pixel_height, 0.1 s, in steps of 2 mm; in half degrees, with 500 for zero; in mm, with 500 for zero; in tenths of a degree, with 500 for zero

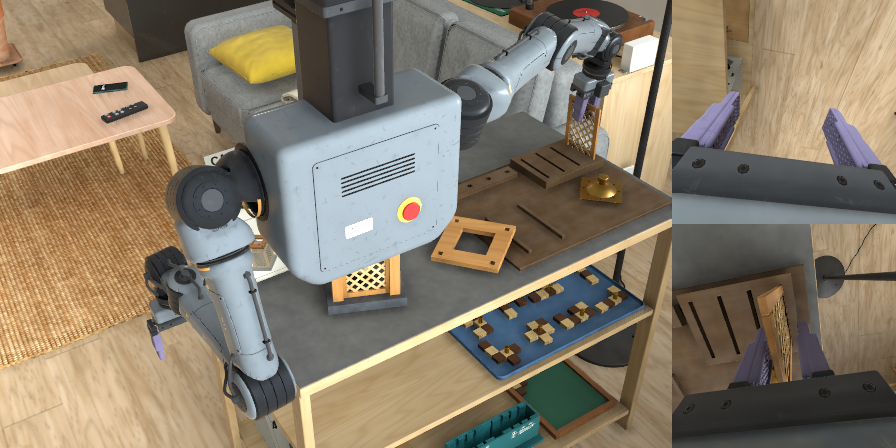R 589 1007 1836, -7 99 13, 87 0 50, 31. L -390 1184 1230, 0 100 0, -88 0 -48, 94. Base. Camera 1966, -3 59 81, 100 5 0

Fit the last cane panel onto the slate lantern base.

R583113479500500500493 L183342391 B500500500
